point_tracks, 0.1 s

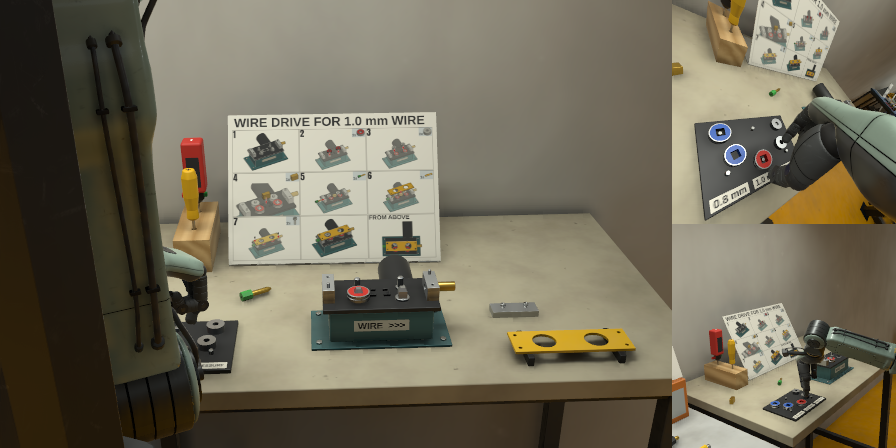R -255 154 1180, 1 91 41, 72 -30 63, 29, tips 20 23 148, 19 90 149, 8 52 89, -14 49 79. Base. Camera 699, -1 -91 -42
0: (163.3, 252.7, 1.130)
1: (157.9, 327.6, 1.164)
2: (184.6, 315.8, 1.195)
3: (0.020, 0.023, 0.148)
4: (0.019, 0.090, 0.149)
5: (0.008, 0.052, 0.089)
6: (-0.014, 0.049, 0.079)
base: (0.000, 0.000, 0.000)

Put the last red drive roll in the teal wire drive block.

0: (162.7, 254.0, 1.132)
1: (157.2, 328.7, 1.166)
2: (184.1, 316.9, 1.197)
4: (0.019, 0.089, 0.149)
